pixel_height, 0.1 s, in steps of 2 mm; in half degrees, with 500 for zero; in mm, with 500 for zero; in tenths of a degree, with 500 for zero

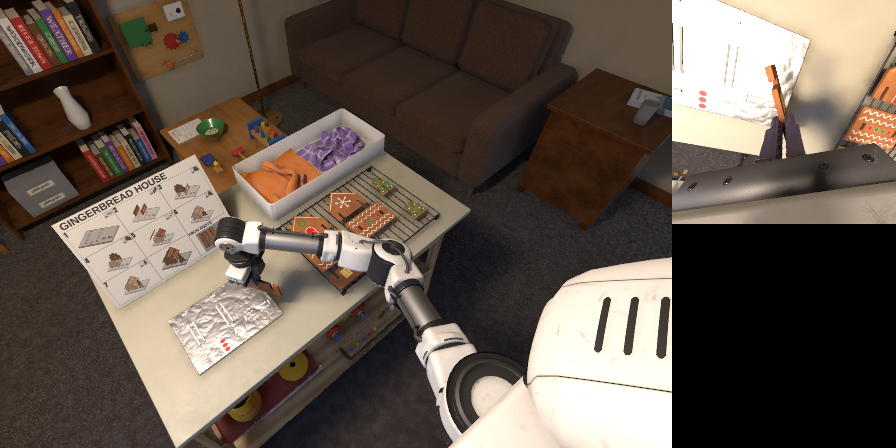R -257 888 538, 3 100 7, 32 -8 94, 7. Base. Camera 1816, -3 77 63, 100 4 0

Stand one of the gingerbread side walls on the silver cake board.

R234288459495530503501 B500500500
